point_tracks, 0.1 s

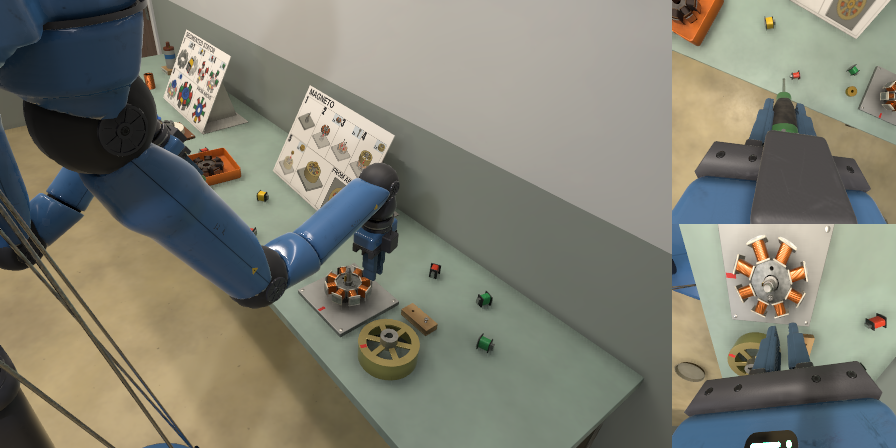R 81 101 1089, -1 81 59, 61 -46 65, 16. L -340 -124 1178, 34 46 82, 76 39 -53, 30. Base. Camera 836, 1 -81 -59
0: (375.1, 225.0, 1.019)
1: (367.5, 273.9, 1.078)
2: (376.6, 265.3, 1.101)
10: (157.9, 139.9, 1.079)
11: (196.6, 173.8, 1.165)
12: (183.7, 166.8, 1.191)
base: (0.000, 0.000, 0.000)

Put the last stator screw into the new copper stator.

0: (388.0, 228.5, 1.014)
1: (383.2, 278.5, 1.071)
2: (385.0, 267.7, 1.099)
10: (157.8, 139.8, 1.079)
11: (192.7, 171.6, 1.172)
12: (187.4, 168.7, 1.183)
